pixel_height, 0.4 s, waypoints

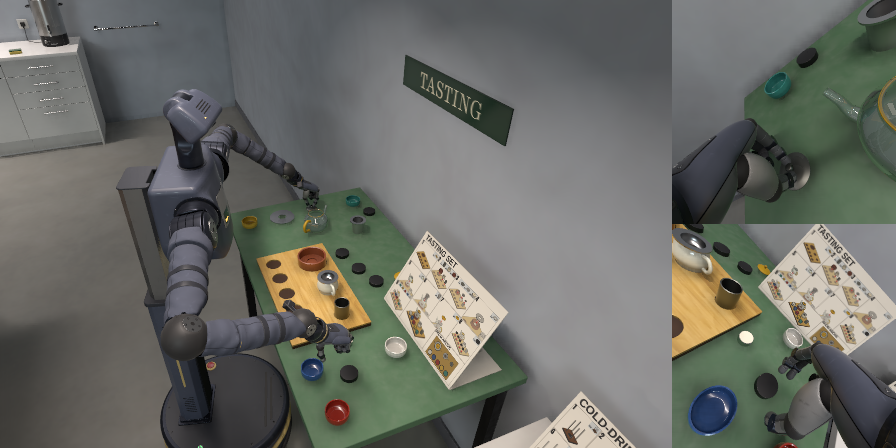R -9 1062 903, 0 100 0, 80 0 60, 54, tips 15 12 124, 24 81 125, 6 81 126, -10 40 66, -22 39 59. L -114 1157 1858, 0 100 0, -89 0 -45, 1, tips 15 -35 124, 16 -57 125, 6 -44 71, -10 -40 63, -21 -39 57. Base. Camera 1186, 0 56 83, 100 0 0

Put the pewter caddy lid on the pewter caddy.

R332351124500500500501t500500500i500500500m500500500r500500500l501500499 L311201044500500500499t501487496i502512496m500500496r500500496l501500497 B500500500
